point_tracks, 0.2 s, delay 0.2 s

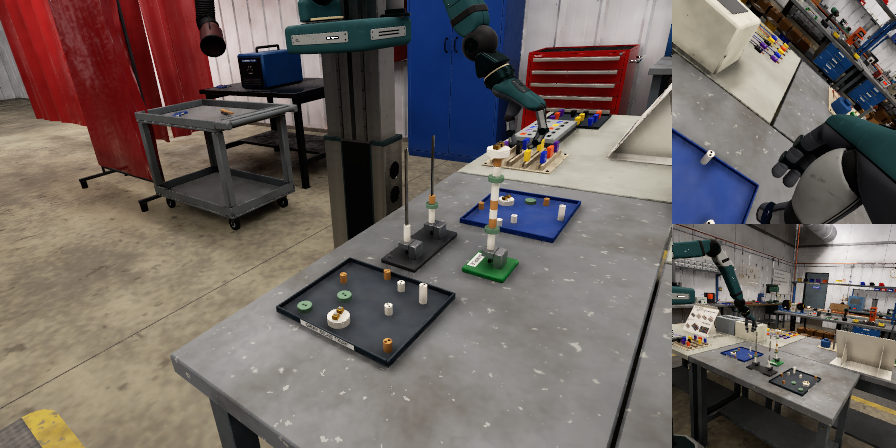R 423 -188 973, 8 91 42, 67 26 -69, 28, tips 15 25 124, 21 68 126, 4 69 125. Base. Camera 473, -8 -91 -42
0: (528.0, 84.6, 0.922)
1: (511.9, 138.5, 0.989)
2: (532.7, 141.2, 0.956)
3: (0.015, 0.025, 0.124)
4: (0.021, 0.068, 0.126)
5: (0.004, 0.069, 0.125)
base: (0.000, 0.000, 0.000)

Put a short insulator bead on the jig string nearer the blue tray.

0: (526.2, 102.6, 0.938)
1: (510.5, 154.4, 1.005)
2: (530.9, 157.7, 0.972)
5: (0.004, 0.068, 0.125)
